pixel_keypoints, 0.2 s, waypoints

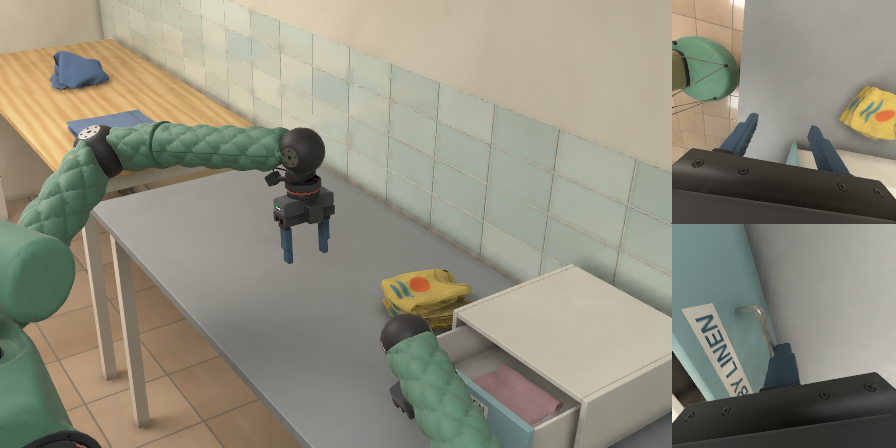R 178 341 1445, 30 74 60, -77 56 -30, 0. L -59 53 1619, 2 91 41, 83 -25 50, 70. Base. Camera 1020, 1 -89 -45

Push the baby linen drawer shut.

R594717508613775508605786508 L467455500 B500500500
